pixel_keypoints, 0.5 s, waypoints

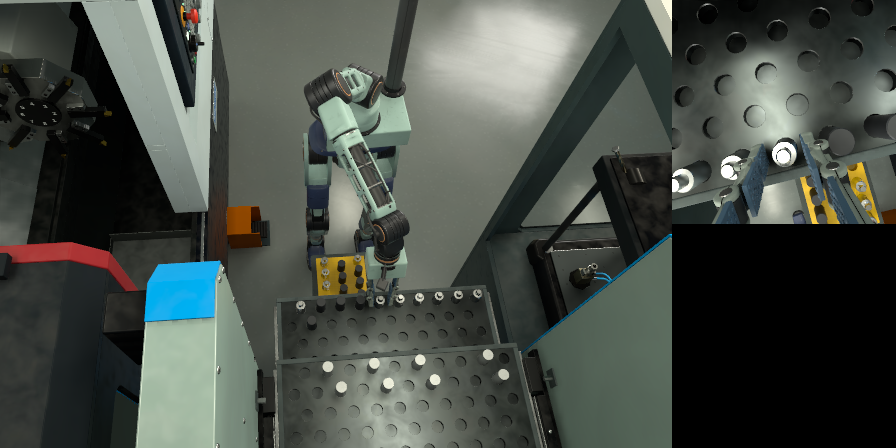R 120 198 1497, -2 68 73, -100 5 -7, 38. Base. Camera 1723, 4 -47 -88

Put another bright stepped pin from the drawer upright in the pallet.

R546569503549609502537610503 B500500500
